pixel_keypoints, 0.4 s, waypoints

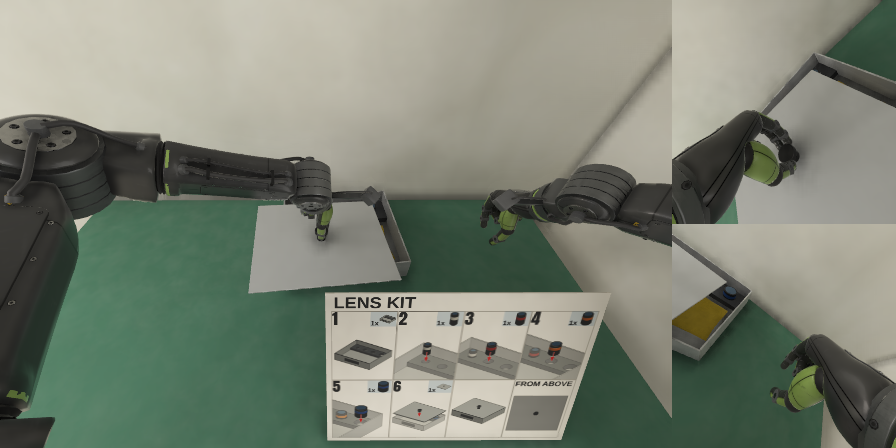R 333 15 578, 0 68 73, -3 -73 68, 19, tips 15 23 124, 15 71 125, 6 44 74, -10 40 66, -21 40 59. L -33 13 633, -6 74 67, -5 67 -74, 23, tips 15 -28 124, 24 -65 126, 6 -66 125, -10 -43 56, -22 -42 51. Base. Camera 621, 0 -68 -73

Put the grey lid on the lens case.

R679445501654517505649501497t500500500i500500500m500500500r500500500l500500500 L502421577498488577499477558t503470488i498516495m500515494r500501500l500500500 B500500500
